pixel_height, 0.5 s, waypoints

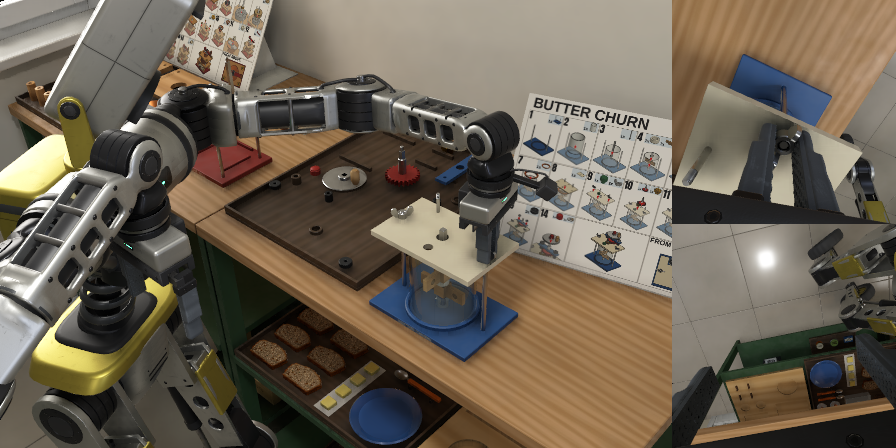R -260 638 747, 0 100 0, -71 0 70, 110. L 183 789 1010, 0 100 0, -55 0 -83, 15. Base. Camera 970, -4 58 81, 100 7 0

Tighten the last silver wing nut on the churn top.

R163304331 L486250181500501500534 B500500500
